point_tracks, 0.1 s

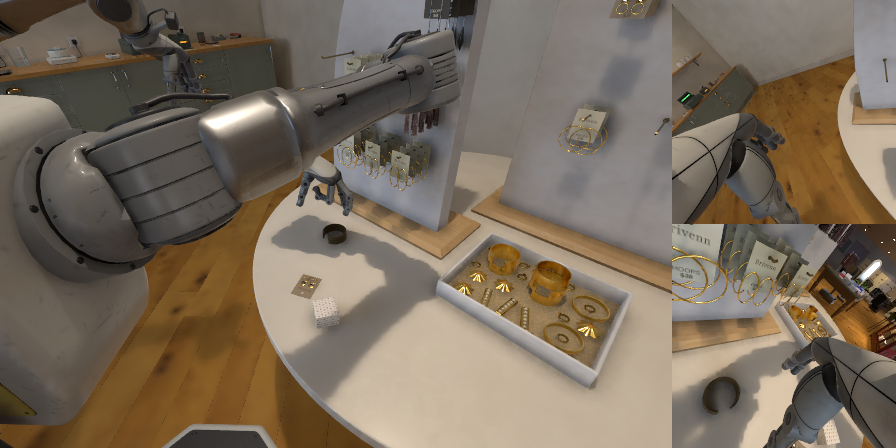R -32 -49 801, -3 81 59, 96 18 -20, 101, tips 9 -7 134, 26 109 136, 6 111 135, -11 43 72. L -348 -289 750, 4 81 59, -4 59 -81, 104, tips 9 10 133, 25 -112 135, 6 -113 135, -11 -113 131. Camera 584, -4 -81 -59
0: (322.7, 158.6, 0.731)
1: (299.3, 199.1, 0.813)
2: (345.9, 207.5, 0.789)
3: (0.009, -0.007, 0.134)
4: (0.026, 0.109, 0.136)
5: (0.006, 0.111, 0.135)
6: (-0.011, 0.043, 0.072)
10: (167.9, 39.9, 0.680)
11: (173.8, 106.7, 0.700)
12: (195.9, 92.0, 0.801)
13: (0.009, 0.010, 0.133)
14: (0.025, -0.112, 0.135)
15: (0.006, -0.113, 0.135)
16: (-0.011, -0.113, 0.131)

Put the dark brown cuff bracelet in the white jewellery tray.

0: (324.5, 163.8, 0.770)
1: (305.6, 202.9, 0.854)
2: (346.9, 208.9, 0.829)
3: (0.010, -0.004, 0.134)
4: (0.026, 0.108, 0.135)
5: (0.006, 0.106, 0.135)
10: (168.1, 40.4, 0.682)
11: (174.0, 107.0, 0.702)
12: (196.0, 92.3, 0.802)
